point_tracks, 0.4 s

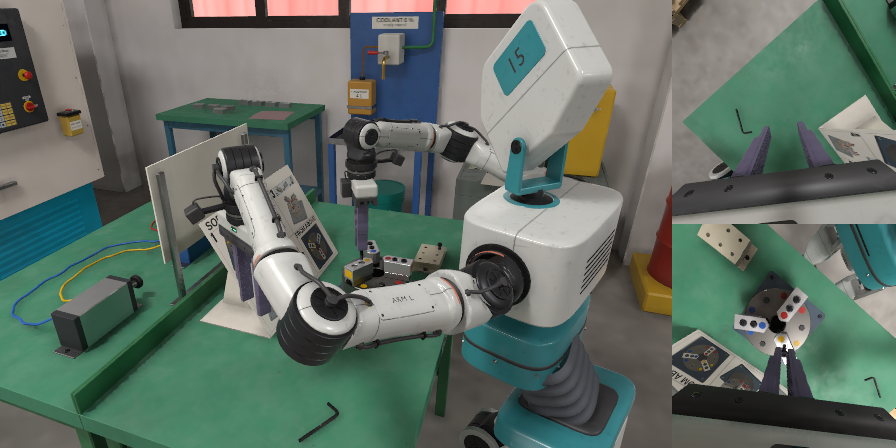R 59 44 1130, 2 90 43, 13 42 -90, 11. L -148 139 884, 2 90 43, -63 -32 71, 50. Base. Camera 697, -2 -91 -42
0: (360.2, 194.0, 1.079)
1: (359.1, 239.0, 1.143)
2: (361.5, 244.9, 1.116)
10: (247.6, 240.9, 0.833)
11: (244.7, 291.3, 0.909)
12: (264.1, 307.8, 0.860)
base: (0.000, 0.000, 0.000)

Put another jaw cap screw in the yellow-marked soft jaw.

0: (360.2, 198.4, 1.083)
1: (359.5, 244.0, 1.143)
2: (361.1, 247.9, 1.125)
